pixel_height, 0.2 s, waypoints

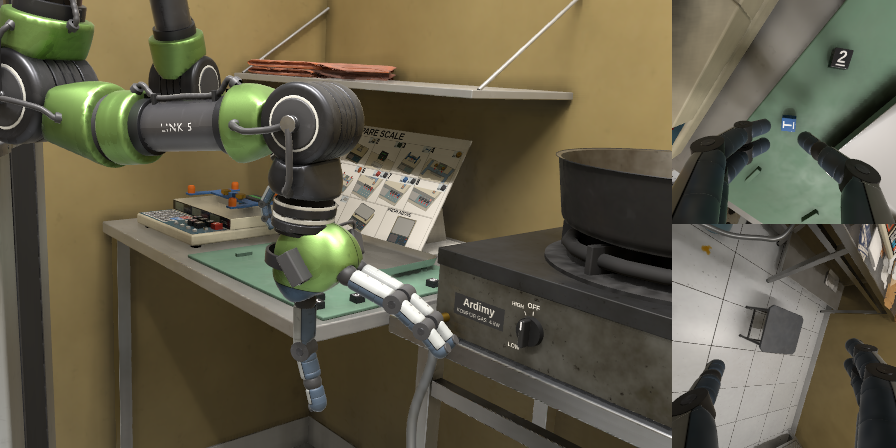R 49 273 625, 53 81 -25, 73 -59 -35, 126, tips 0 -75 146, 12 74 147, -12 74 147. L -106 360 1614, -9 100 2, 96 9 -25, 29, tips 0 24 145, 12 -23 147, -12 -22 147. Base. Camera 423, 1 21 98, 100 -5 0

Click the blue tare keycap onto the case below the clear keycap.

R373367150500500500500t500500500i500500500m500500500 L281226056500497500501t500500500i500500500m500499500 B500500500
